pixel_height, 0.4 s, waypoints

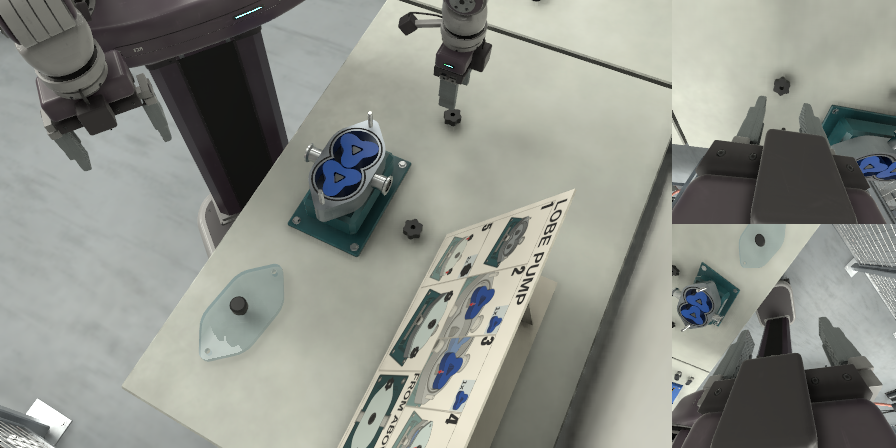R -315 611 449, 0 100 0, -93 0 -38, 94. L 140 846 702, -1 100 0, -48 0 -88, 49. Base. Camera 943, -7 88 47, 100 8 0

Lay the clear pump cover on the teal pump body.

R124143330500499500500 L453102057499500500500 B500500500
